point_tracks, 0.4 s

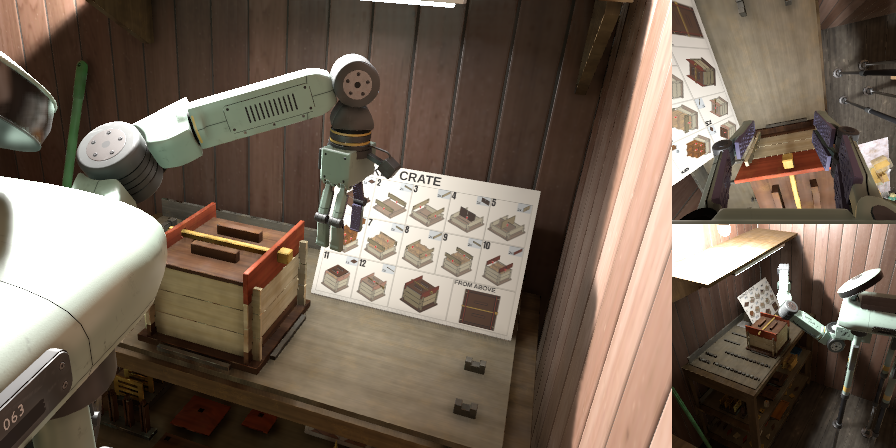R 13 11 951, -6 91 41, -52 33 -79, 73. Base. Camera 663, 6 -91 -41
0: (347.7, 160.3, 0.901)
1: (356.6, 220.6, 0.988)
2: (327.7, 239.4, 0.914)
base: (0.000, 0.000, 0.000)

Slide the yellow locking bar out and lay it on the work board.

0: (341.2, 159.5, 0.917)
1: (345.5, 218.1, 1.005)
2: (327.0, 238.3, 0.928)
